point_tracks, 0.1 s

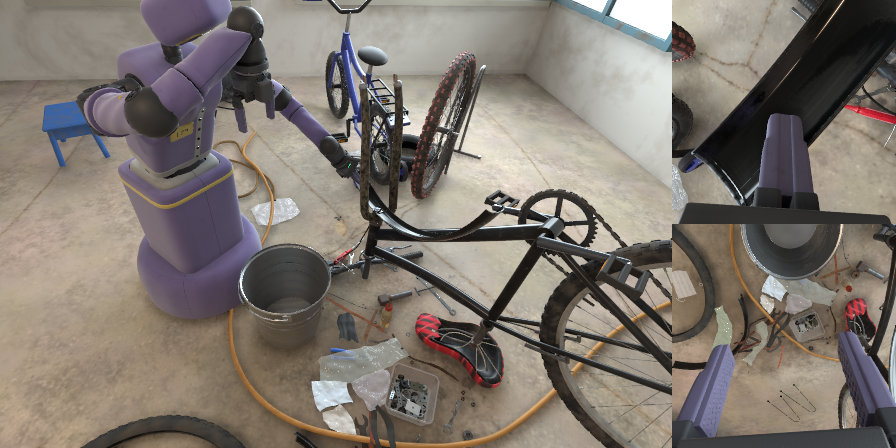R -166 -219 782, -3 73 68, 62 -52 59, 68. L 81 -155 1318, 58 55 60, -53 82 -24, 0. Camera 1158, 3 -73 -68
0: (248.8, 59.3, 0.700)
1: (239.8, 126.1, 0.756)
2: (270.9, 111.0, 0.808)
10: (338.2, 156.9, 1.246)
11: (356.4, 181.4, 1.315)
12: (359.3, 176.9, 1.320)

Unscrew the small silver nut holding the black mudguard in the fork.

0: (248.9, 59.3, 0.700)
1: (239.9, 126.0, 0.756)
2: (271.0, 111.0, 0.808)
10: (337.6, 156.8, 1.245)
11: (355.8, 181.4, 1.315)
12: (358.7, 176.9, 1.319)
